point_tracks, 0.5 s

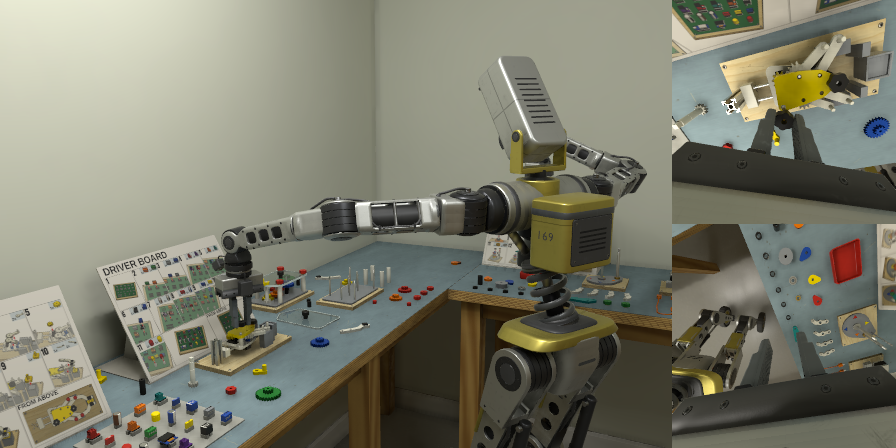R 645 -79 1978, 2 98 19, 60 -16 78, 33. L -238 244 1548, 2 98 19, 84 -12 54, 23. Base. Camera 629, -2 -98 -19
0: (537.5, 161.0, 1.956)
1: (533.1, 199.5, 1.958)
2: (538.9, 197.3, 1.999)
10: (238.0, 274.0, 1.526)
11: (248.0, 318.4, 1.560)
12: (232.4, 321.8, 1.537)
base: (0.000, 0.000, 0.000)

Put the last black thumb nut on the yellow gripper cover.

10: (237.3, 277.7, 1.529)
11: (243.0, 322.8, 1.558)
12: (236.1, 324.6, 1.545)
